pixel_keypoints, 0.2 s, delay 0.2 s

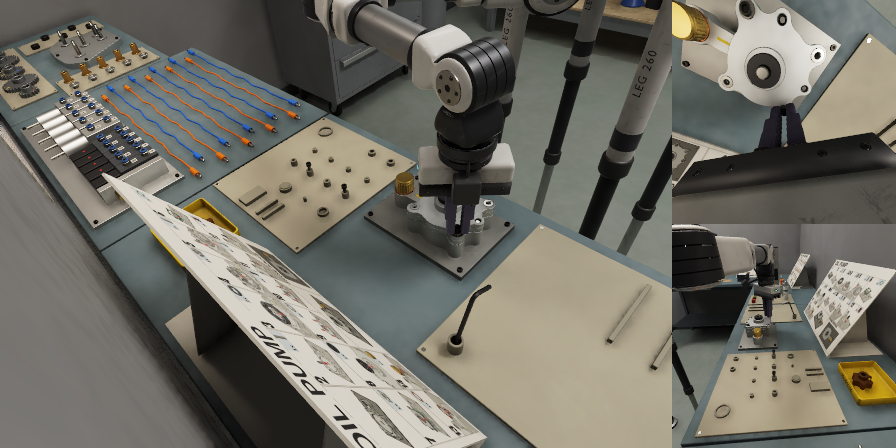R 173 -1 619, 12 70 71, 99 -1 -16, 9. Base. Camera 527, -13 -69 -71

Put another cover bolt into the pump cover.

R626398503612494510626505495 B500500500
